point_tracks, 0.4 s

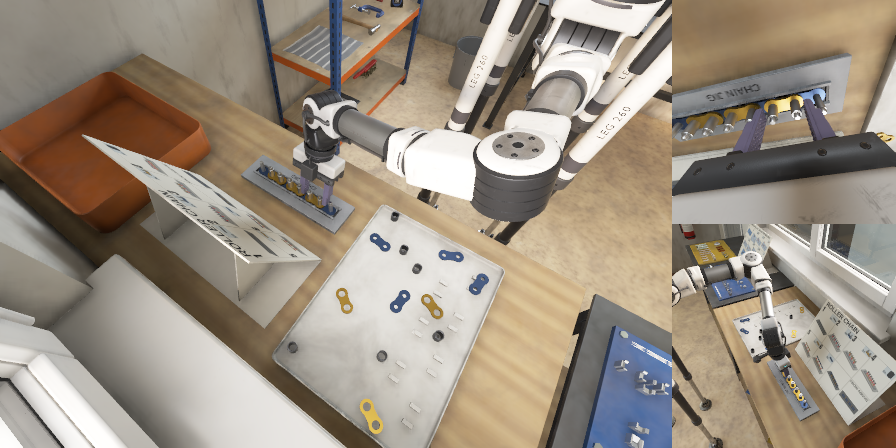R -50 -74 774, -12 65 75, 82 49 -29, 53. Base. Camera 1473, 0 -51 -86
0: (318.4, 153.1, 0.684)
1: (302.8, 186.2, 0.784)
2: (326.6, 199.9, 0.763)
base: (0.000, 0.000, 0.000)

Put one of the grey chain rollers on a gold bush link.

0: (323.2, 145.8, 0.652)
1: (306.4, 181.3, 0.753)
2: (331.4, 195.3, 0.732)
